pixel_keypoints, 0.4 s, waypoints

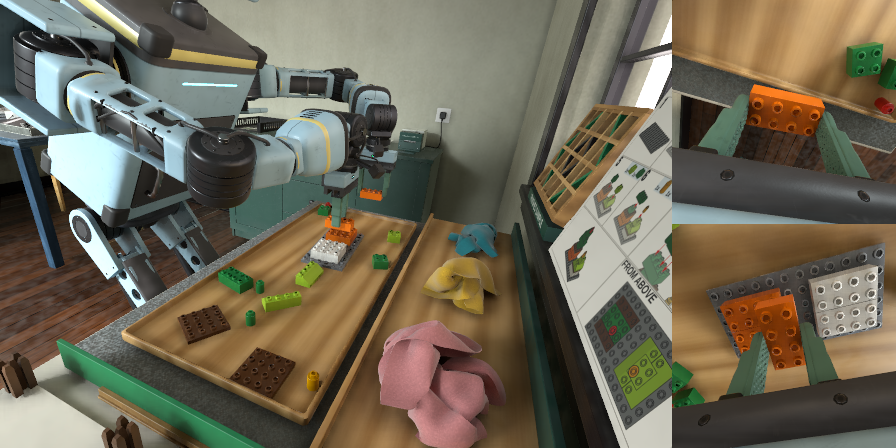R 7 -12 792, -7 92 38, -33 34 -88, 31. L 107 -99 984, -7 92 39, -95 -18 26, 63. Base. Camera 373, 7 -92 -39

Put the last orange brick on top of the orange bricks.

R507424521504494504502498538 L540388501524446499548452502 B499500500
